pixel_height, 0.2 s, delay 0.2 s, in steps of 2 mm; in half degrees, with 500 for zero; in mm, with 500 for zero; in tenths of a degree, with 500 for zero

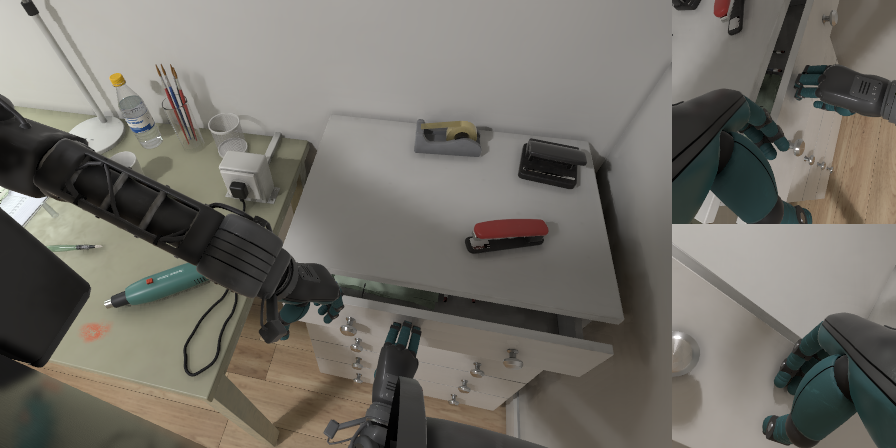R 78 743 273, 27 58 77, 20 -81 55, 29, tips 15 24 124, 21 68 125, 4 69 125, -12 70 121. L -77 580 240, -24 96 -15, -82 -28 -50, 59, tips 15 -10 124, 21 -84 125, 4 -84 125, -13 -84 122. Base. Camera 1523, -4 80 59, 100 5 0

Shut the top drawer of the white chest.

R400315391500500500504t500500500i500508501m500500500 L306322471500500500501t500500500i500500500m500500500r500500500 B500500500
